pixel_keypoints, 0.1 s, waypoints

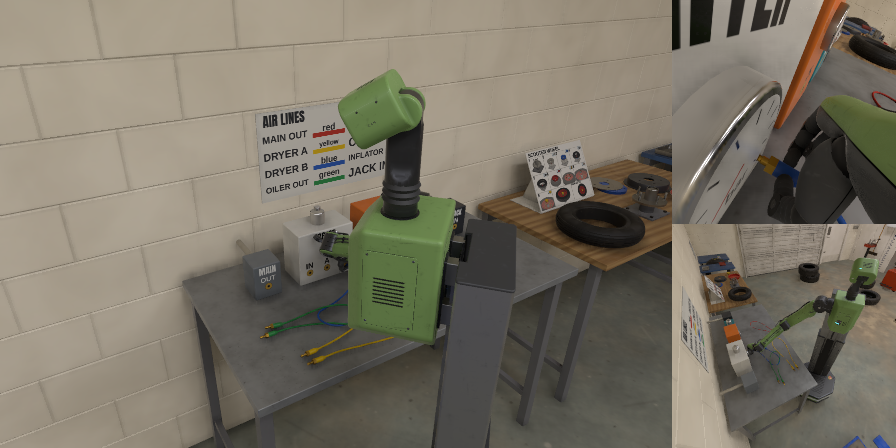R 46 164 1789, -7 74 67, 79 -37 49, 2, tips 18 36 106, 18 60 107, 6 45 62, -10 43 55. Base. Camera 986, 0 -89 -45

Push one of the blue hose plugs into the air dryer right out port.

R515531502508564505511563502t503518489i504483489m500500501r500499501
